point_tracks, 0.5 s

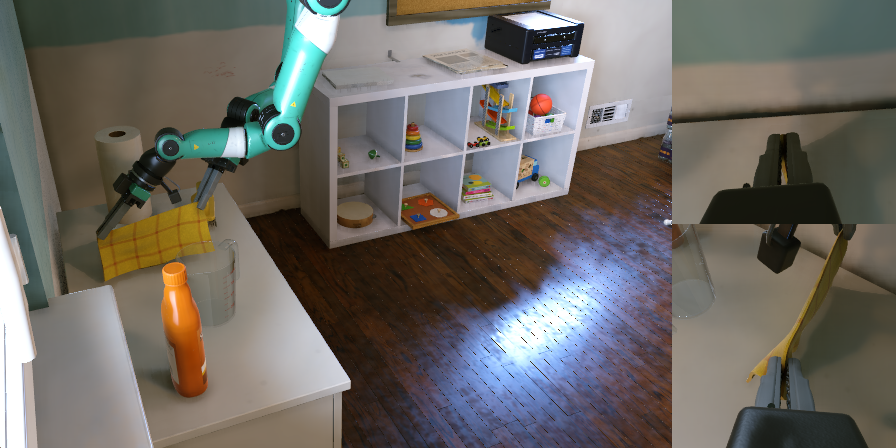R -320 -48 1559, -40 91 -14, -82 -29 50, 5. L -505 18 1441, -63 77 11, -42 -46 78, 4. Base. Camera 1343, 0 -87 -50
0: (220.2, 156.9, 1.576)
1: (202.3, 204.0, 1.553)
2: (194.7, 201.1, 1.565)
10: (134.5, 188.1, 1.427)
11: (100.9, 228.5, 1.450)
12: (102.6, 233.8, 1.431)
base: (0.000, 0.000, 0.000)

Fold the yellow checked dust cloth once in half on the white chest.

0: (202.3, 136.6, 1.660)
1: (181.1, 178.7, 1.629)
2: (175.5, 176.5, 1.639)
10: (115.3, 162.6, 1.502)
11: (82.0, 200.5, 1.523)
12: (83.3, 205.1, 1.504)
